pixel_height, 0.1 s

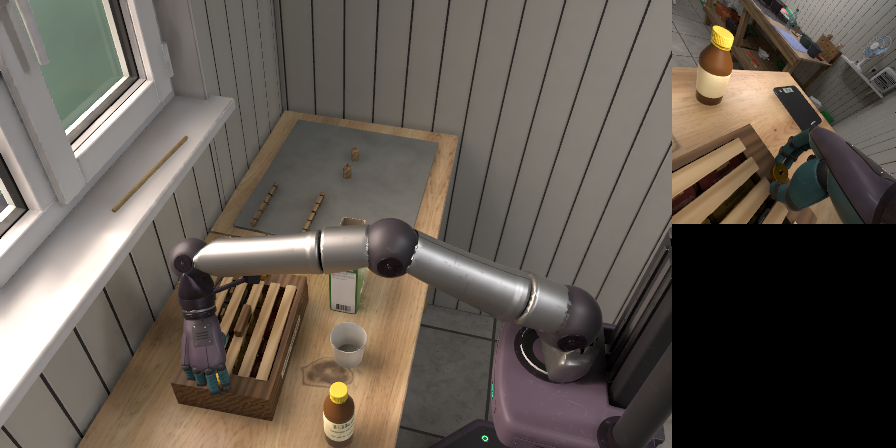R -221 948 580, 0 100 0, 20 0 -98, 24, tips 15 25 125, 24 64 126, 6 64 126, -10 40 66, -22 39 59. Base. Camera 1052, 0 69 72, 100 1 0

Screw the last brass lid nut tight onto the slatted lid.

R220376104500500500483t500506500i500494500m500499499r500500500l500500500 B500500500
